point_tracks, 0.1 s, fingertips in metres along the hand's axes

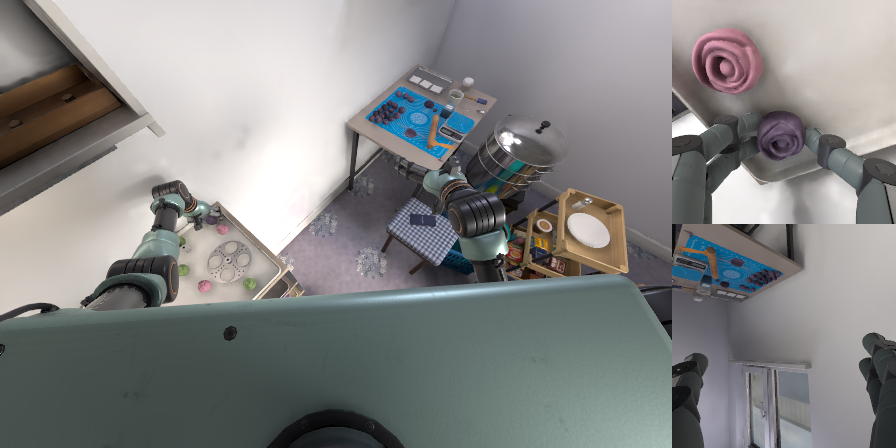R 237 -163 589, -7 -63 77, -100 7 -3, 126, tips 0 -75 146, 12 74 147, -12 74 147. L -494 -18 881, -5 30 95, -95 29 -14, 34, tips 0 25 145, 12 -26 146, -12 -26 146. Base. Camera 1658, 0 -44 -90
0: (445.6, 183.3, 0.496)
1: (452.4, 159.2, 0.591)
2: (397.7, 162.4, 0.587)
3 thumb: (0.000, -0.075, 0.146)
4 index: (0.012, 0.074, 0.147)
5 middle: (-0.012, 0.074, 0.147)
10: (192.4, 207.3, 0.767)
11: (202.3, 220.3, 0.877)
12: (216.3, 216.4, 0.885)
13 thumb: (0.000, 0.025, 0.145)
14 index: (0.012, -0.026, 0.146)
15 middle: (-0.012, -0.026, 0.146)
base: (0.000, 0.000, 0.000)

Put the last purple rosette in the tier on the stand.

0: (445.5, 183.2, 0.496)
1: (452.3, 159.2, 0.591)
2: (397.6, 162.4, 0.587)
10: (192.4, 207.3, 0.767)
11: (204.4, 219.8, 0.879)
12: (214.3, 217.0, 0.884)
13 thumb: (0.000, 0.016, 0.143)
14 index: (0.012, -0.019, 0.145)
15 middle: (-0.012, -0.017, 0.144)
